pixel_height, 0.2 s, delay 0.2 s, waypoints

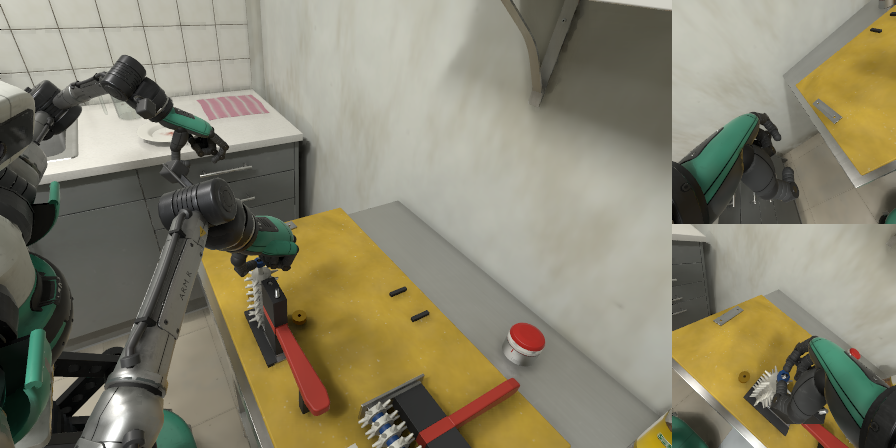R -99 423 448, -14 98 14, 72 1 69, 5, tips 18 32 106, 18 60 108, 7 44 65, -10 42 57, -22 41 52. L -278 403 741, 0 100 0, -87 0 -49, 28, tips 16 -17 107, 16 -77 107, 6 -44 74, -10 -40 66, -22 -39 60. Base. Camera 613, 3 59 81, 100 -6 0

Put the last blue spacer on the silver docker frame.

R261267190500500500497t499501499i500496498m500500501r500499501l501500500 L201165211500500500499t500500500i500501500m500500499r500501498l500500500 B500500500
